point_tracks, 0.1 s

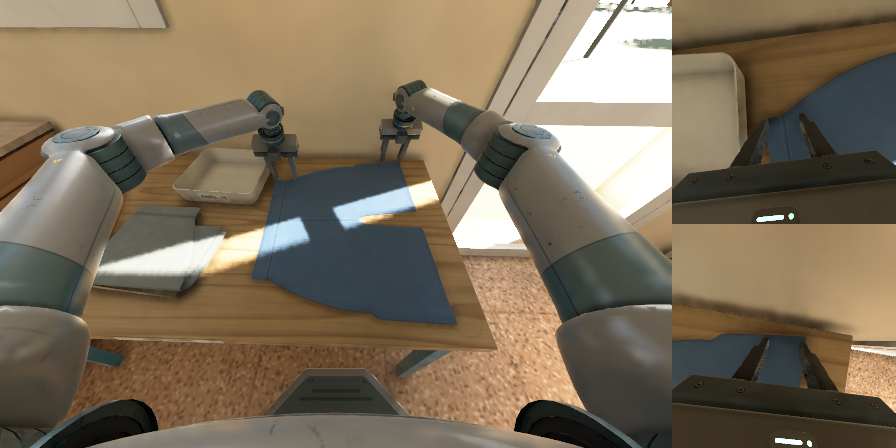R 212 -258 866, 1 37 93, 100 -1 0, 56. L -180 -171 793, 0 44 90, 100 0 0, 56. Base. Head 0 49. Camera 526, 0 -66 -76
0: (397.6, 133.0, 0.755)
1: (379.9, 156.2, 0.866)
2: (399.5, 156.1, 0.866)
10: (276.4, 149.8, 0.685)
11: (295.0, 174.6, 0.793)
12: (273.5, 174.6, 0.793)
base: (0.000, 0.000, 0.000)
head: (0.001, 0.851)

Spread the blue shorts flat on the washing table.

0: (396.5, 137.2, 0.767)
1: (379.2, 159.6, 0.879)
2: (398.6, 159.5, 0.878)
10: (277.5, 154.0, 0.695)
11: (295.7, 177.9, 0.804)
12: (274.6, 178.0, 0.803)
base: (0.000, 0.000, -0.001)
